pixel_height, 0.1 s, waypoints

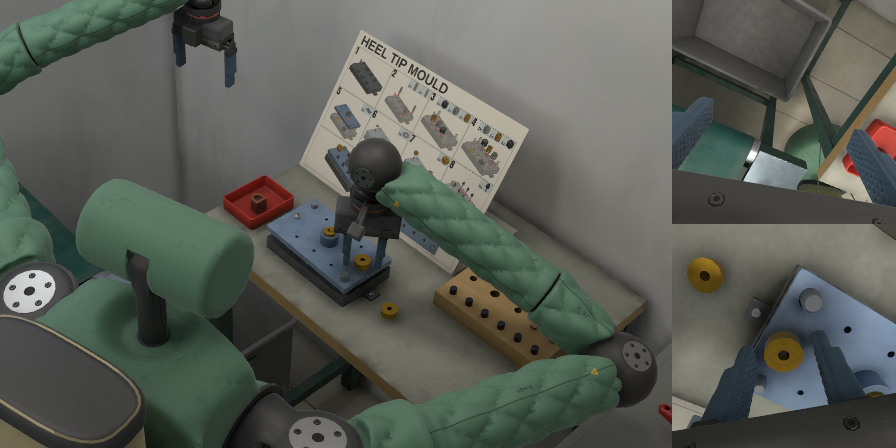R 118 1213 1282, -2 100 -1, -100 -2 7, 45. L -193 1100 1683, 0 100 0, 84 0 -54, 110. Camera 1283, 4 66 75, 100 -6 0

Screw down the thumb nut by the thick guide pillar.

R361258069501469500500 L204069183500501500500
